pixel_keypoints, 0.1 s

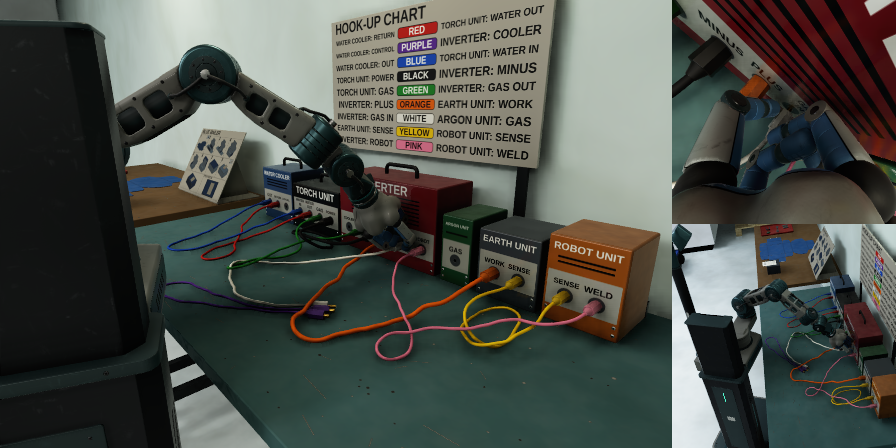R 146 46 1003, 51 62 59, 63 20 -75, 19, tips 0 -20 155, -13 0 128, 0 18 155, 24 0 97. Base. Camera 391, -2 -96 -28

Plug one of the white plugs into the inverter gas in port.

R538479501555524505570532497t500492501i500500499m500505500r500500502 B500500500
